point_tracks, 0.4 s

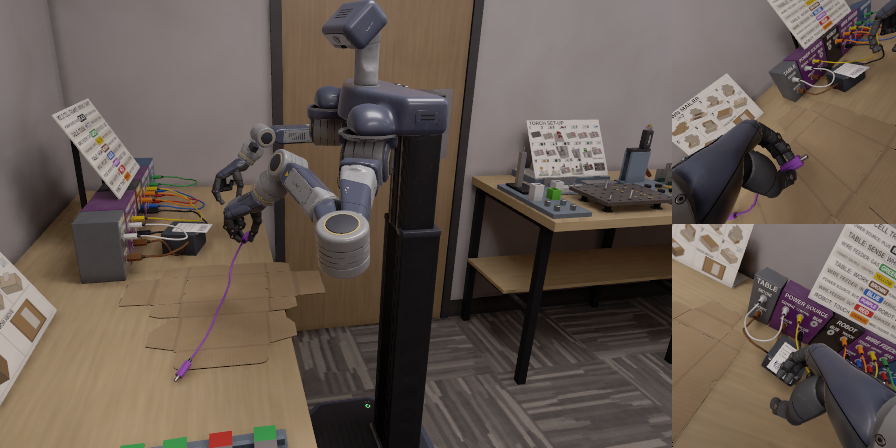R -345 -77 1610, 1 99 14, -99 3 -13, 29, tips 15 25 125, 24 69 125, 6 69 126, -10 40 66, -21 40 59. L -225 29 1219, -6 85 52, 98 15 -13, 10, tips 16 -31 124, 24 -56 125, 6 -56 126, -11 -43 56, -22 -42 51. Base. Camera 667, 2 -94 -35
0: (226.7, 161.9, 1.593)
1: (235.9, 199.1, 1.613)
2: (220.5, 199.5, 1.607)
3: (0.015, 0.025, 0.125)
4: (0.024, 0.069, 0.125)
5: (0.006, 0.069, 0.126)
6: (-0.010, 0.040, 0.066)
7: (-0.021, 0.040, 0.059)
10: (241.1, 191.5, 1.156)
11: (248.9, 235.8, 1.217)
12: (237.0, 233.9, 1.221)
13: (0.016, -0.031, 0.124)
14: (0.024, -0.056, 0.125)
15: (0.006, -0.056, 0.126)
16: (-0.011, -0.043, 0.056)
17: (-0.022, -0.042, 0.051)
base: (0.000, 0.000, 0.000)

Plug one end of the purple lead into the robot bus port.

0: (227.0, 161.8, 1.593)
1: (236.1, 199.1, 1.614)
2: (220.7, 199.4, 1.607)
6: (-0.010, 0.040, 0.065)
7: (-0.021, 0.040, 0.058)
10: (242.2, 187.5, 1.167)
11: (247.4, 231.1, 1.229)
12: (239.6, 230.0, 1.231)
13: (0.017, -0.053, 0.117)
14: (0.021, -0.046, 0.121)
15: (0.006, -0.046, 0.121)
16: (-0.011, -0.043, 0.055)
